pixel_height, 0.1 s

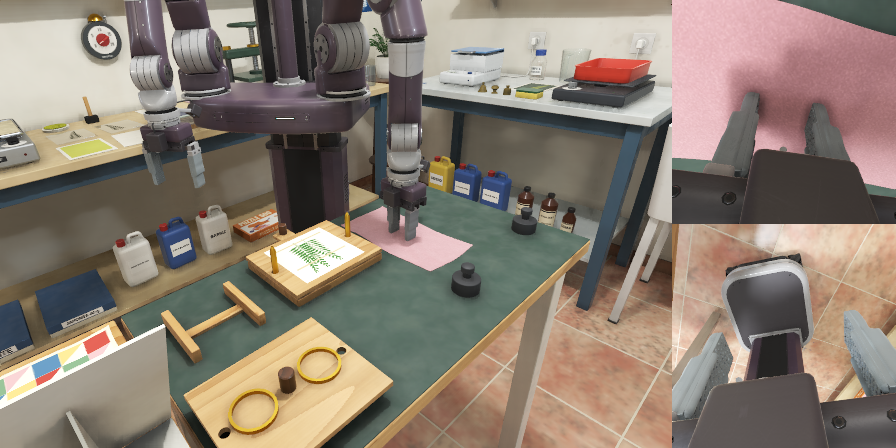R -367 330 850, 0 100 0, -96 0 29, 94. L 128 476 833, 0 100 0, -63 0 78, 40. Base. Camera 490, -3 48 88, 100 5 0

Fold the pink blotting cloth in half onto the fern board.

R178178160500500500500 L401230011500500500496 B500500500
